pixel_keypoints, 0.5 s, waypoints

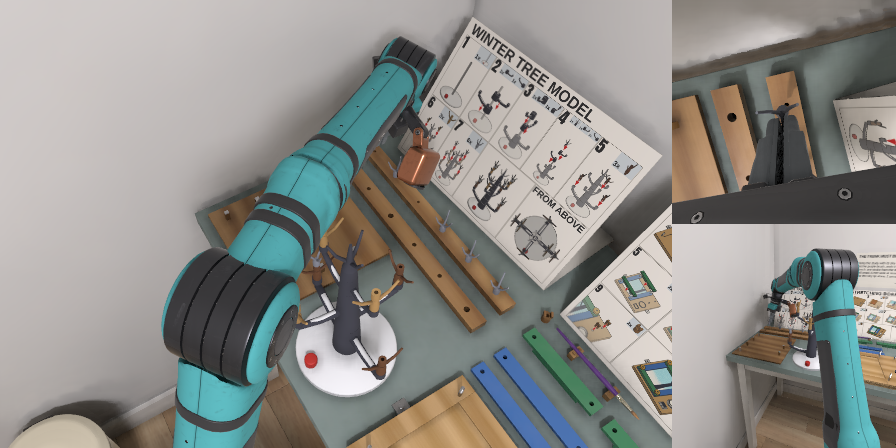R 86 -171 1182, -13 38 91, 86 -41 30, 3. Base. Camera 925, 0 -58 -81

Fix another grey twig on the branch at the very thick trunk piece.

R583358325558414342566409342
